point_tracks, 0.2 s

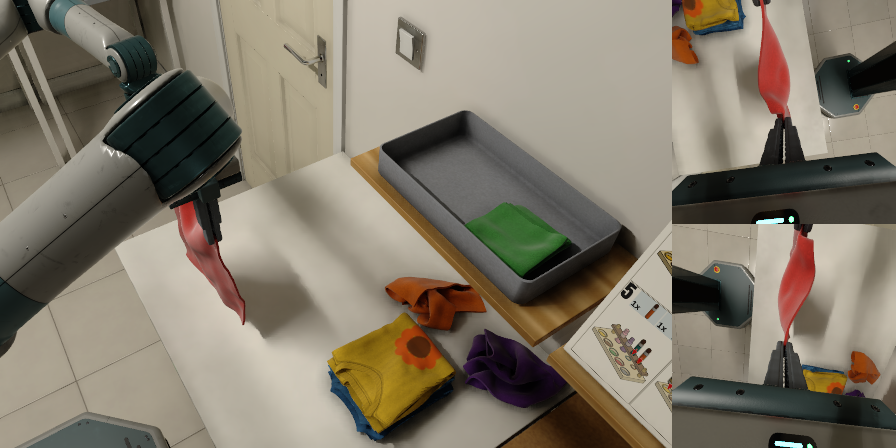R -224 20 1075, 0 69 73, 84 -39 37, 4. L -334 -87 1215, 13 81 56, -86 38 -34, 5. Base. Camera 1115, 0 -69 -73
0: (200.8, 185.3, 0.988)
1: (205.7, 236.3, 1.070)
2: (217.6, 231.2, 1.079)
10: (154.8, 127.7, 1.147)
11: (166.9, 182.7, 1.211)
12: (178.3, 178.4, 1.219)
base: (0.000, 0.000, 0.000)

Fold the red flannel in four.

0: (202.2, 188.3, 0.988)
1: (206.5, 239.3, 1.070)
2: (219.5, 233.7, 1.080)
10: (154.6, 128.2, 1.152)
11: (165.7, 183.1, 1.215)
12: (178.1, 178.6, 1.225)
